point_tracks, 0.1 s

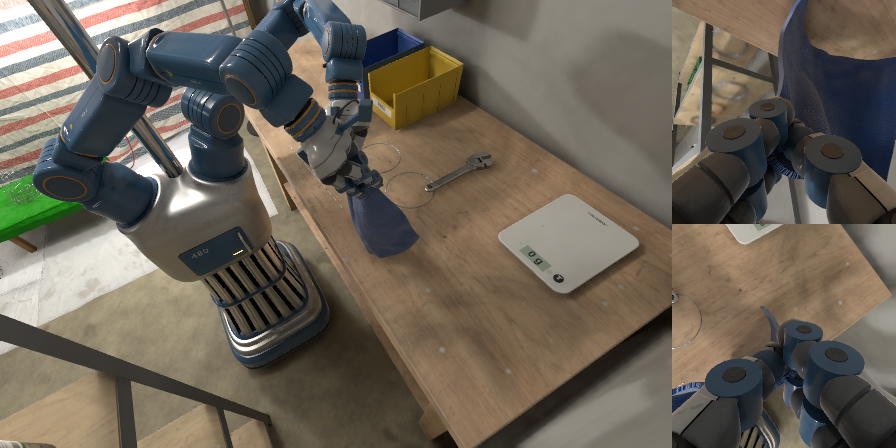R 43 -71 517, 67 57 48, -19 75 -64, 0, tips 0 -6 117, 20 5 118, -17 8 120. L 14 -134 670, 0 97 24, 91 10 -40, 0, tips 0 5 116, 19 -3 117, -18 -9 120. Camera 642, -14 -59 -80
0: (309.4, 124.9, 0.460)
1: (362.8, 174.5, 0.524)
2: (361.1, 182.7, 0.511)
3: (0.000, -0.006, 0.117)
4: (0.020, 0.005, 0.118)
5: (-0.017, 0.008, 0.120)
10: (342.2, 97.4, 0.640)
11: (346.2, 158.9, 0.666)
12: (337.4, 158.7, 0.674)
13: (0.000, 0.005, 0.116)
14: (0.019, -0.003, 0.117)
15: (-0.018, -0.009, 0.120)

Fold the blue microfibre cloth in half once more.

0: (309.8, 126.5, 0.459)
1: (363.6, 176.4, 0.521)
2: (360.7, 185.2, 0.510)
3: (0.000, 0.010, 0.105)
4: (0.015, -0.006, 0.112)
5: (-0.015, -0.006, 0.111)
10: (342.5, 93.4, 0.633)
11: (348.6, 155.5, 0.661)
12: (339.8, 155.6, 0.670)
13: (0.000, -0.007, 0.108)
14: (0.015, 0.003, 0.114)
15: (-0.015, 0.003, 0.114)
